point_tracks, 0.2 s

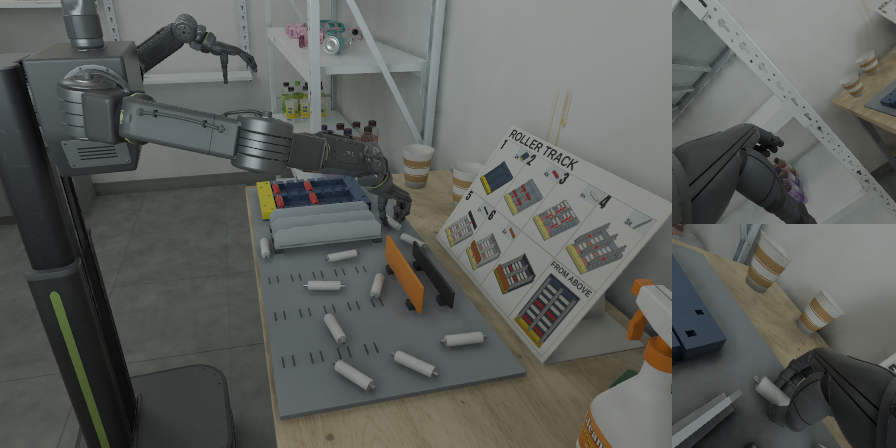R 136 -9 1139, 0 89 46, 87 -23 45, 18, tips 13 23 104, 20 54 105, 6 53 105, -8 34 56, -18 33 50. L -301 -469 1467, 30 80 52, -91 40 -9, 81, tips 13 10 103, 18 -89 104, 3 -90 105, -11 -90 102, -24 -88 86. Base. Camera 541, 0 -89 -46
0: (393.6, 173.3, 1.083)
1: (384.3, 221.1, 1.130)
2: (396.8, 217.7, 1.147)
3: (0.013, 0.023, 0.104)
4: (0.020, 0.054, 0.105)
5: (0.006, 0.053, 0.105)
6: (-0.008, 0.034, 0.056)
7: (-0.018, 0.033, 0.050)
10: (223.2, 35.3, 1.405)
11: (224.4, 79.8, 1.462)
12: (254.2, 68.0, 1.472)
13: (0.013, 0.010, 0.103)
14: (0.018, -0.089, 0.104)
15: (0.003, -0.090, 0.105)
16: (-0.011, -0.090, 0.102)
17: (-0.024, -0.088, 0.086)
base: (0.000, 0.000, 0.000)

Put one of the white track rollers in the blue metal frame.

0: (393.6, 173.3, 1.083)
1: (385.4, 220.8, 1.132)
2: (395.7, 218.0, 1.145)
3: (0.013, 0.026, 0.104)
4: (0.020, 0.050, 0.105)
5: (0.006, 0.048, 0.105)
6: (-0.009, 0.034, 0.055)
7: (-0.017, 0.033, 0.050)
